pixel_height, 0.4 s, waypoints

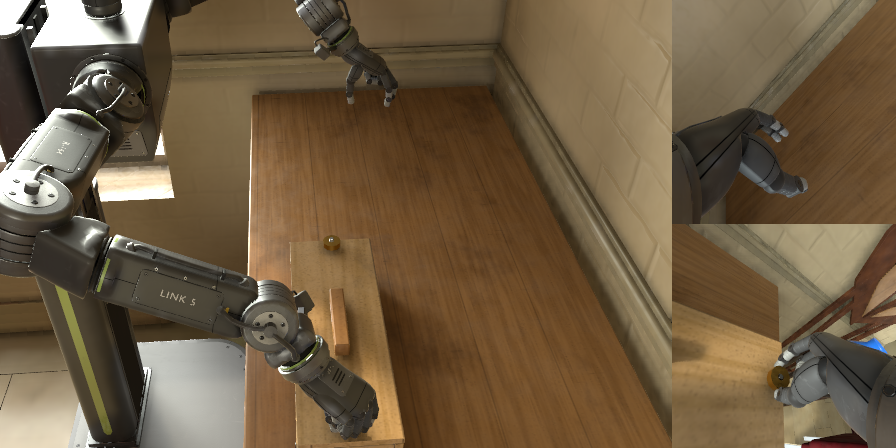R 15 781 569, 0 100 1, 92 0 -38, 10, tips 4 24 104, 21 55 105, 6 38 58, -8 35 52, -18 34 46. L 65 701 1288, 0 100 0, -100 0 5, 60, tips 12 -3 104, 20 -75 106, 6 -76 105, -8 -34 55, -18 -33 50. Base. Camera 893, 0 62 78, 100 0 0

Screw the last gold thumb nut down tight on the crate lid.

R348423112500500500490t511503498i492497498m500500499r500500500l500500500 L368098193500500500501i500500500m500500500r500500500l500500500 B500500500
